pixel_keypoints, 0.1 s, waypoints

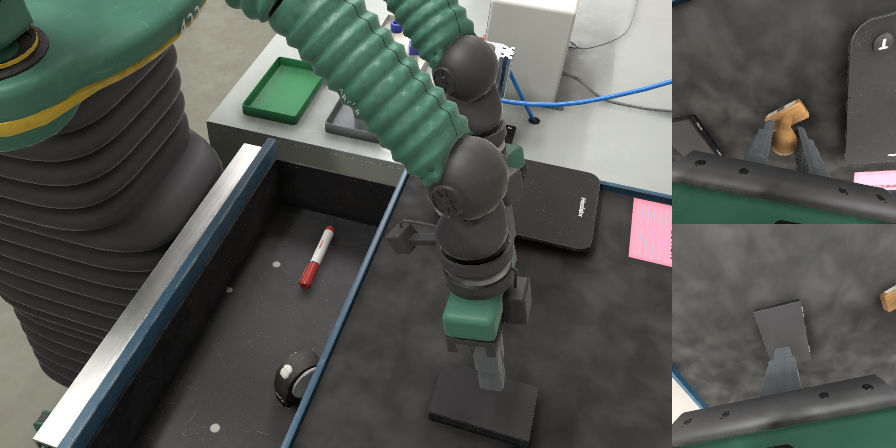R 167 162 783, 21 77 60, 34 -63 70, 0. L 205 48 934, 24 84 48, 70 -49 51, 30. Camera 891, 0 -72 -70

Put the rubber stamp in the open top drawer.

R643605501 L645427495663544488654555504
